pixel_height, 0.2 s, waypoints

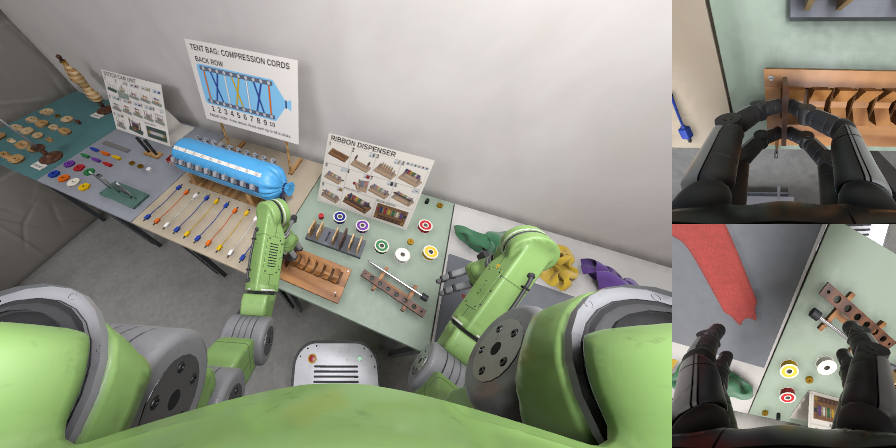R 385 658 202, 0 100 0, -100 0 0, 126, tips 18 -74 147, 18 74 147, -18 74 147, -18 -74 147. L -174 756 356, 0 100 0, 92 0 -39, 0, tips 18 8 144, 18 -7 144, -18 -7 144, -18 8 144. Base. Head 0 57. Camera 825, 0 84 54, 100 0 0

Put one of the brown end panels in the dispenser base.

R465286167500500500500 L288253065500499499500t500480488i500530481m500529481r500469480 B500500500 E499500
